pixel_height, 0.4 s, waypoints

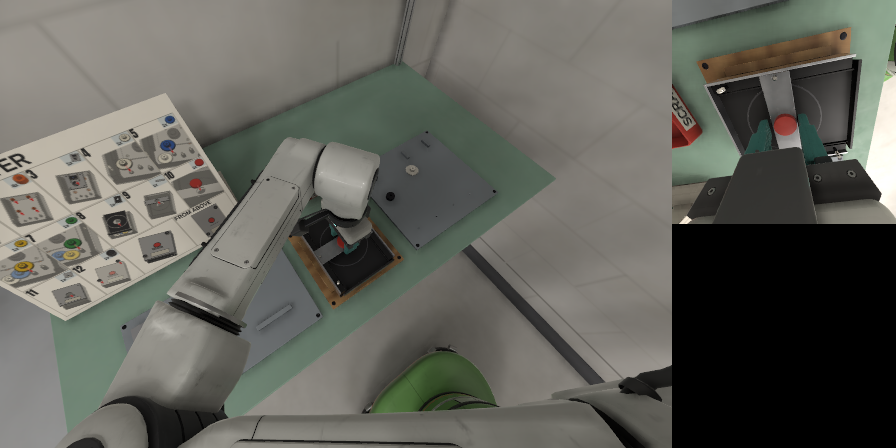R 17 493 203, 0 100 0, 56 0 -83, 40. Base. Head -34 64. Camera 542, 0 90 44, 100 0 0

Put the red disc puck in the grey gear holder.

R343238047500500500494 B500500500
